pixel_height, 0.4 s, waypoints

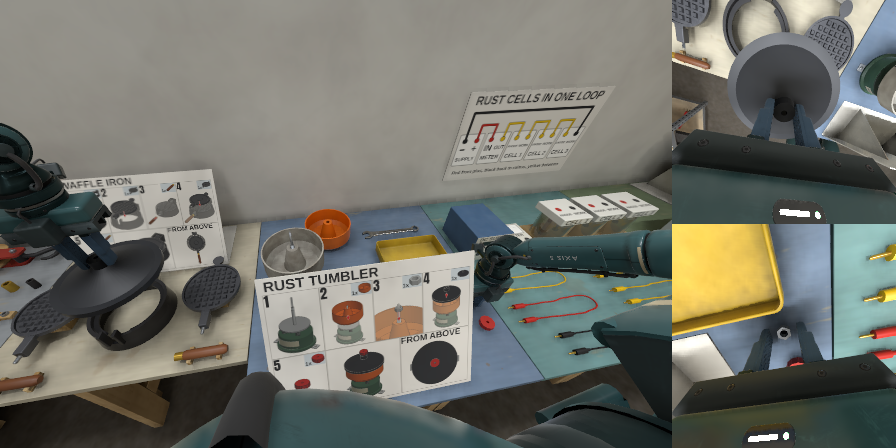R 371 601 361, 0 100 1, 99 0 17, 35. L -422 326 281, 0 100 1, 96 0 27, 27. Base. Head -16 41. Camera 615, 0 66 76, 100 0 0

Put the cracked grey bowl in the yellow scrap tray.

R493265171500500500519 L096258289500500500474 B500500500 E500500
